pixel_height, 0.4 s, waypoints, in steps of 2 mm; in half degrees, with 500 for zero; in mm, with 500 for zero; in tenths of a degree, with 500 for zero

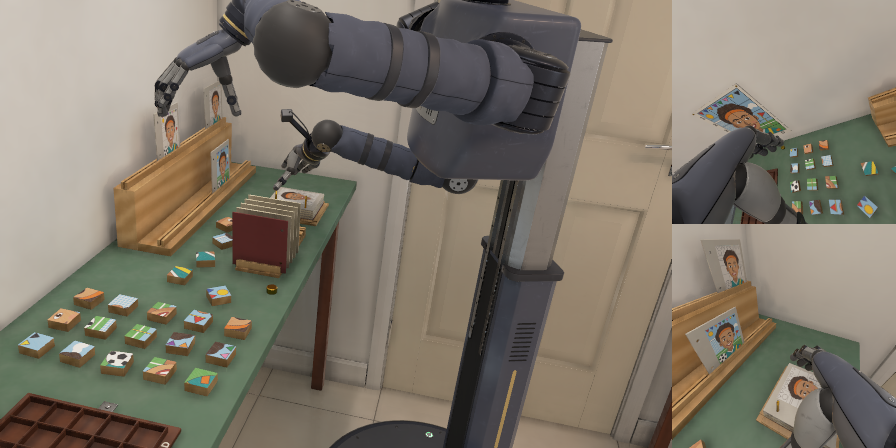R -95 579 1486, -54 84 4, 8 1 100, 96, tips 15 -29 113, 21 122 114, 4 122 115, -12 122 111, -29 119 91. L -205 288 1035, 0 100 0, 99 0 15, 96, tips 15 12 123, 21 -106 124, 4 -106 125, -13 -107 122, -28 -104 102. Base. Camera 1470, 3 42 91, 100 -8 0

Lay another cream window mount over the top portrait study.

R279181449502489555500t500501500i500500500m500500500r500500500l500500500 L199107591500500500500 B500500500
